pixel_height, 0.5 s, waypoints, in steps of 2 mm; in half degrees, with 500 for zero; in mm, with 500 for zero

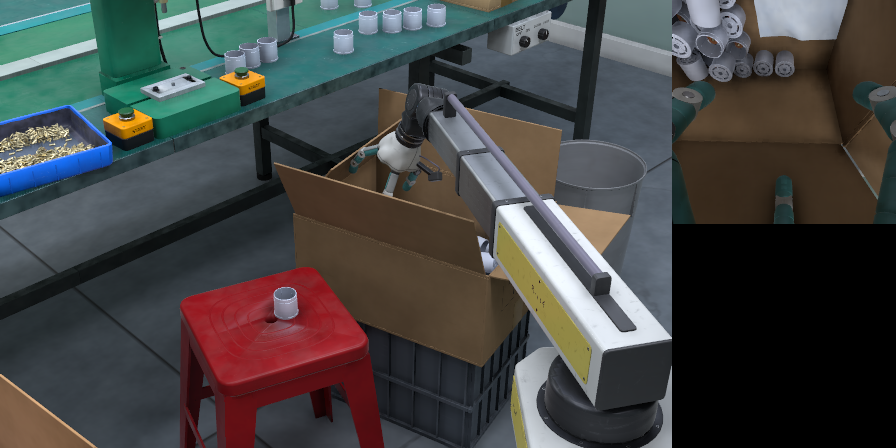R 71 970 1760, -37 89 25, -84 -21 -49, 125, tips 0 -71 146, 61 36 146, -61 35 147. Camera 1513, -1 51 86, 100 2 0

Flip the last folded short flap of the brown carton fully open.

R331173274501501502499t500499501i500500500m500500500
